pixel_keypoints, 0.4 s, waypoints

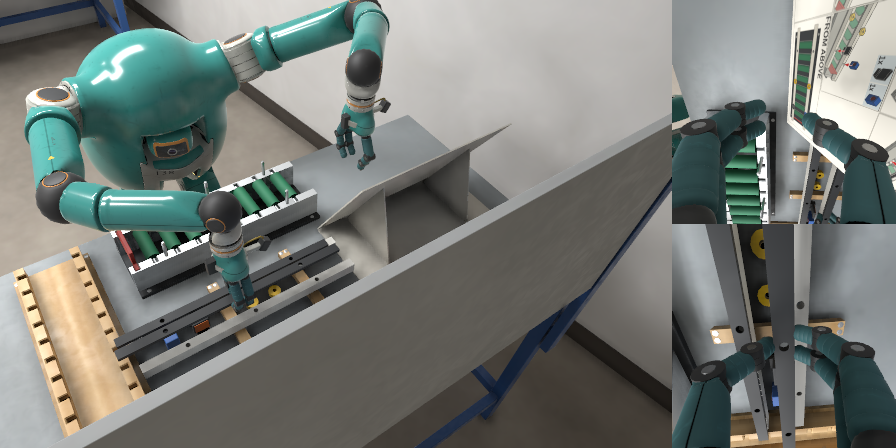R -200 144 1057, -2 70 71, 57 59 -57, 13, tips 0 -16 144, 12 15 146, -12 15 146. L 43 -154 1208, -5 66 75, 54 65 -53, 35, tips 0 27 145, 12 -25 147, -12 -26 147. Base. Camera 984, 5 -66 -75

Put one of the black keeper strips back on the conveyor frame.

R379471522386530516389538524t500529484i500476489m500475488 L522336500523409501512390498t500500500i500500500m500500500 B500500500
